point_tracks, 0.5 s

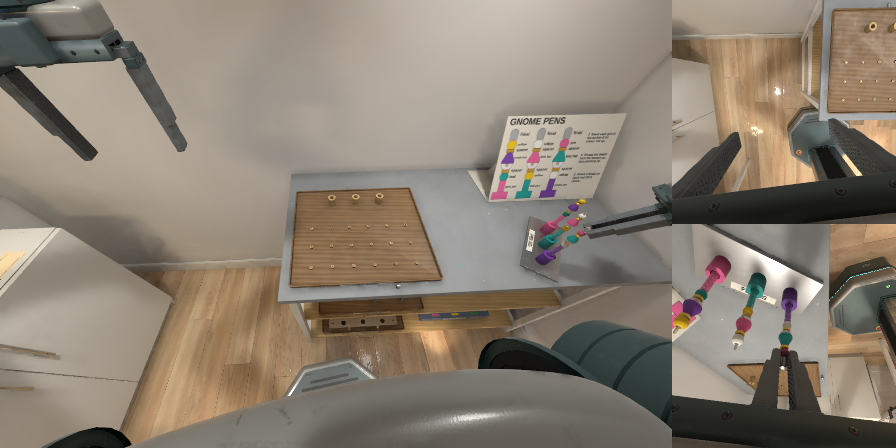R 656 16 572, -62 34 71, -28 75 -60, 11. L -327 -126 362, 0 62 78, 98 -14 11, 128. Base. Camera 1455, 0 -62 -79
0: (670.7, 211.7, 0.487)
1: (589.2, 224.7, 0.582)
2: (594.2, 234.1, 0.563)
10: (61.2, 55.2, 0.268)
11: (181.0, 140.3, 0.370)
12: (81.5, 149.7, 0.353)
base: (0.000, 0.000, 0.000)

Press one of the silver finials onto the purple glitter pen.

0: (677.9, 207.5, 0.476)
1: (594.7, 223.2, 0.568)
2: (598.1, 229.3, 0.556)
10: (61.7, 54.8, 0.268)
11: (181.4, 140.0, 0.370)
12: (82.0, 149.4, 0.354)
